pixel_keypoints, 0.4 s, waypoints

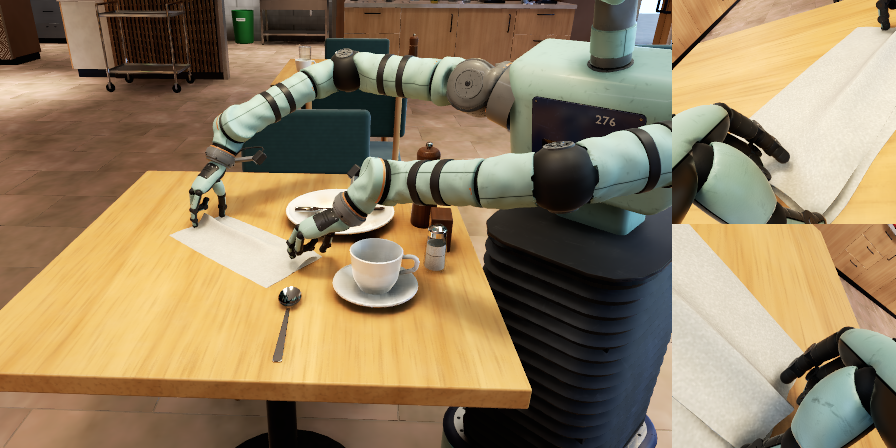R -271 -14 1136, -1 91 42, -65 31 -70, 38, tips 13 5 105, 13 74 105, 5 36 62. L -51 50 990, -19 64 75, 91 -18 38, 30, tips 12 -10 104, 13 -69 105, 6 -37 62. Camera 492, 0 -90 -43

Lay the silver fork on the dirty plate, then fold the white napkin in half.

R365408492384479498360496496t500499500i500501500m500500500 L483465493486526495458535493t500500500i500500500m500500499
